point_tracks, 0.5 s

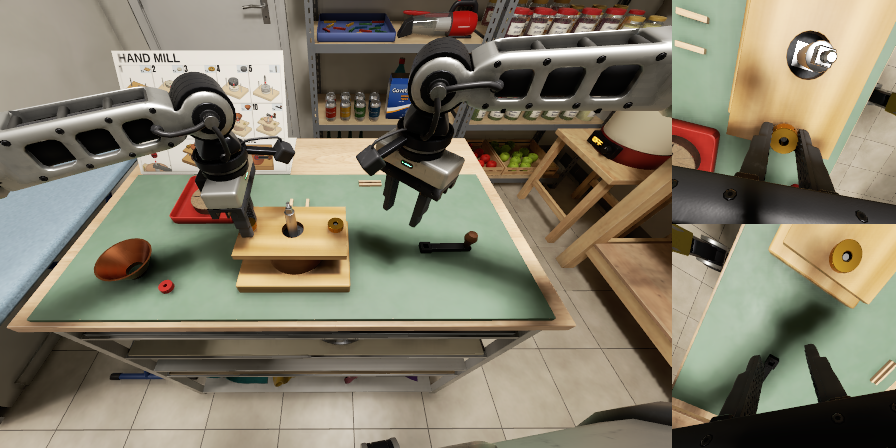R 112 -23 441, 0 65 76, -71 -53 46, 44. L -156 -1 466, 0 66 76, 6 75 -65, 25. Base. Head -8 49. Camera 473, 0 -65 -76
0: (418.5, 147.2, 0.350)
1: (417.4, 219.3, 0.427)
2: (386.1, 199.9, 0.456)
10: (225.8, 167.4, 0.375)
11: (244.9, 232.4, 0.451)
12: (249.0, 213.2, 0.480)
base: (0.000, 0.000, 0.000)
head: (-0.139, 0.857)

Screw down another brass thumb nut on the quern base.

0: (418.5, 147.3, 0.350)
1: (417.4, 219.4, 0.427)
2: (386.1, 200.0, 0.456)
10: (225.7, 167.5, 0.375)
11: (236.6, 225.9, 0.461)
12: (257.1, 219.4, 0.470)
